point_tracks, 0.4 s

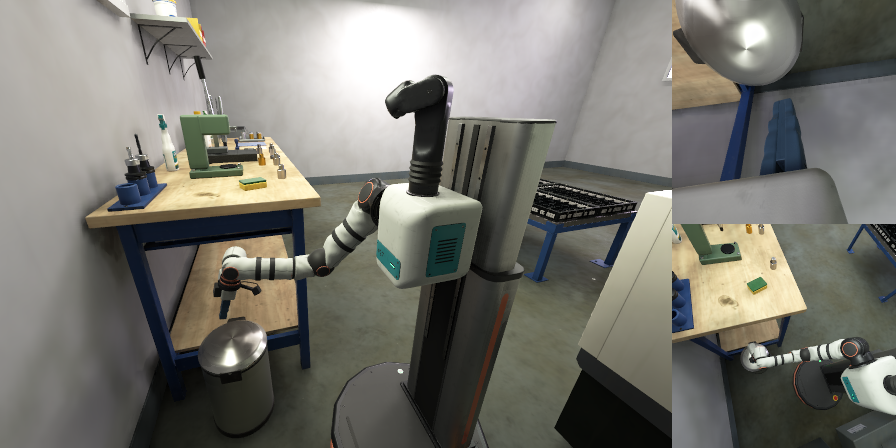R -374 300 922, -29 91 29, 43 39 -82, 0. Camera 1202, 0 -92 -39
0: (228.6, 282.6, 0.888)
1: (221.9, 311.4, 0.930)
2: (222.5, 315.4, 0.914)

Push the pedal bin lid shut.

0: (230.6, 278.2, 0.873)
1: (223.4, 304.1, 0.932)
2: (225.3, 315.9, 0.882)
